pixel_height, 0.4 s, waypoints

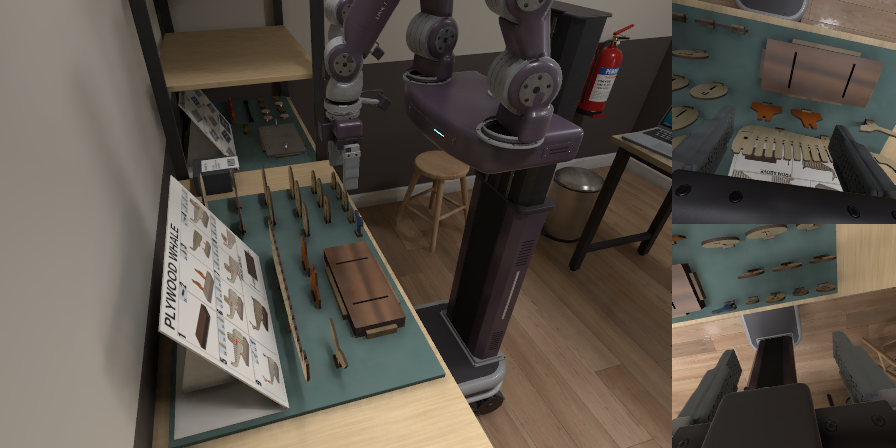R 11 395 1034, 0 100 0, -27 0 96, 94. L 10 426 762, 0 100 0, 27 0 -96, 94. Base. Camera 708, -1 59 80, 100 1 0

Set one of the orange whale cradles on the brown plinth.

R338108311500500499500 L339171280500500499500 B500500500
